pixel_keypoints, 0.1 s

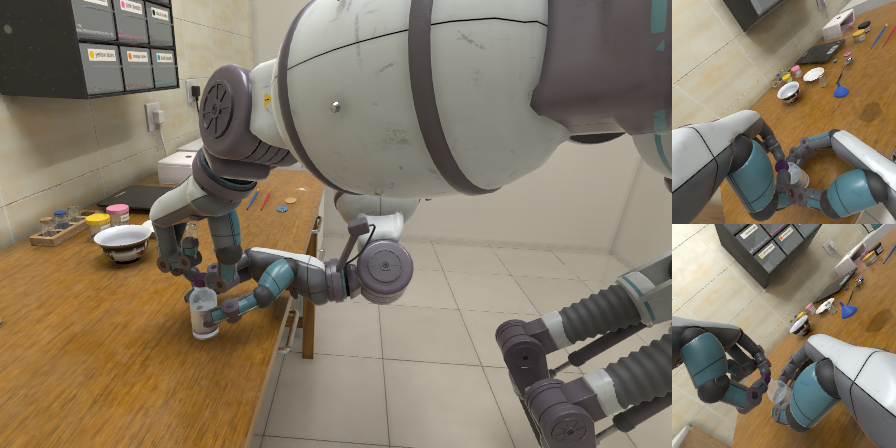R -173 109 533, -74 41 -54, -67 -30 68, 28, tips 22 31 153, 30 79 154, 6 81 154. L -176 80 512, -4 93 36, 89 20 -40, 7, tips 25 -38 133, 27 -75 135, 8 -56 81. Camera 348, 4 -93 -37

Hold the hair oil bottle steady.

R444558500377628510366612491t502524493i499484495m500491497 L354461498367595499358587501t499497499i501504500m500500500
